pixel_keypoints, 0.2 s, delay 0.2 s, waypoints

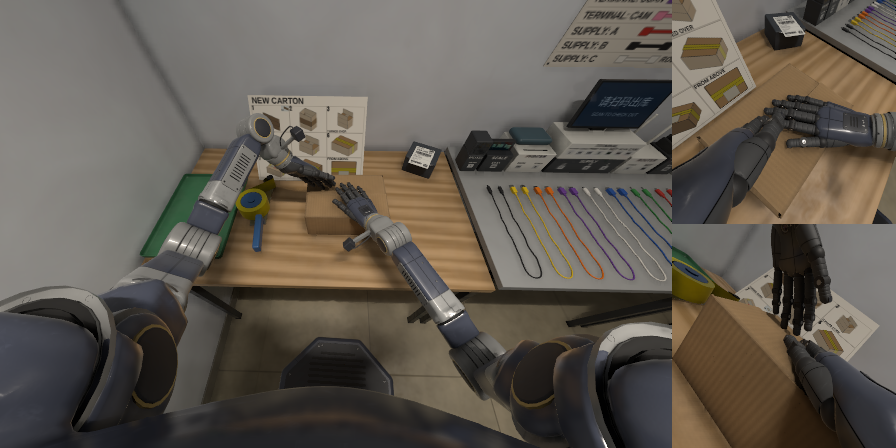R 47 -25 760, -18 18 97, -38 -92 10, 30, tips 56 105 73, 26 144 96, 5 155 100, -18 147 95, -40 123 85. L -62 -72 662, 28 93 26, -53 37 -76, 29, tips 55 -104 74, 27 -143 97, 4 -153 102, -18 -140 102, -40 -124 85. Base. Head 3 56. Camera 1435, 0 -56 -83

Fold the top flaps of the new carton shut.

R523476510515497508511482508t500498503i500497504m499496504r500500500l500499500 L466393484471459467483453482t501499499i499499499m500499499r495509508l499500500 B500500500 E503497
